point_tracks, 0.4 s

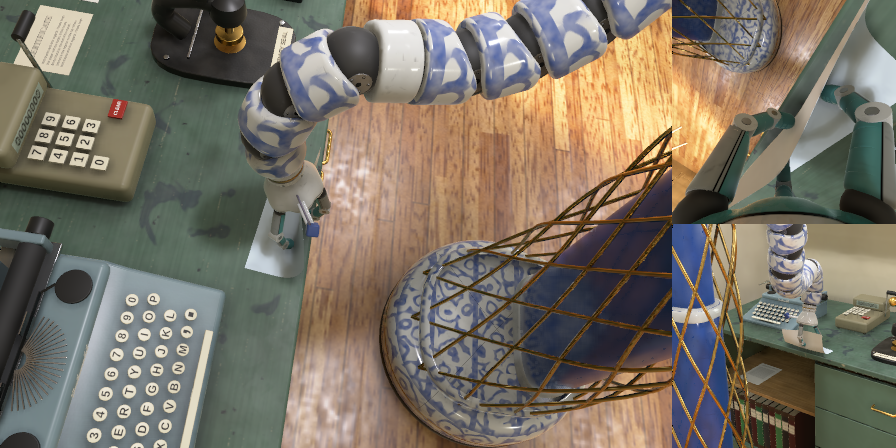R -47 -11 953, 17 45 88, -98 -4 21, 59, tips 0 5 136, 46 26 147, -48 27 147. Camera 1664, 12 -41 -90
0: (289.7, 179.5, 0.848)
1: (330.2, 217.3, 0.945)
2: (284.4, 215.4, 0.962)
3: (0.000, 0.005, 0.136)
4: (0.046, 0.026, 0.147)
5: (-0.048, 0.027, 0.147)

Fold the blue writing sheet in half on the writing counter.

0: (289.6, 181.0, 0.854)
1: (332.5, 218.3, 0.949)
2: (283.9, 216.5, 0.968)
3: (0.000, -0.012, 0.142)
4: (0.049, 0.030, 0.146)
5: (-0.045, 0.029, 0.146)
